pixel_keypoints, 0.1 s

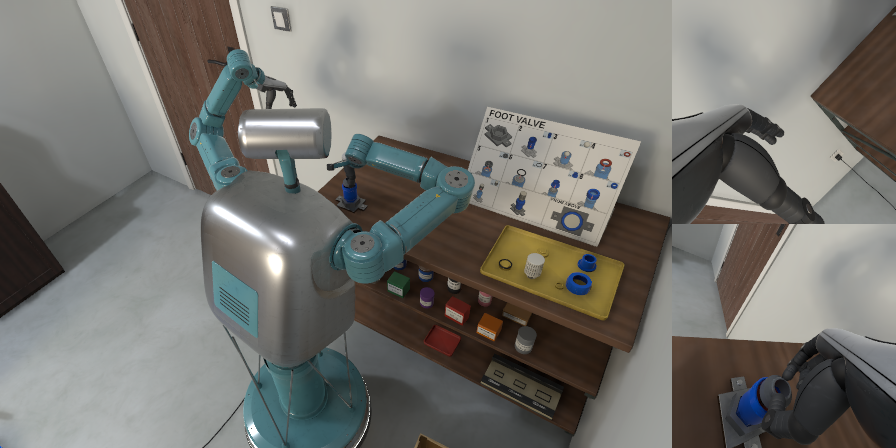R 43 -139 1489, 2 71 71, -12 -70 70, 11, tips 17 28 107, 18 64 108, 6 44 67. L -184 -374 1537, 10 74 67, -66 55 -51, 96, tips 15 12 123, 21 -106 124, 4 -106 125. Base. Camera 999, -10 -74 -67

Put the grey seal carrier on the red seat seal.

R512393506513442508512435504t500502498i501496498m500500499 B500500500
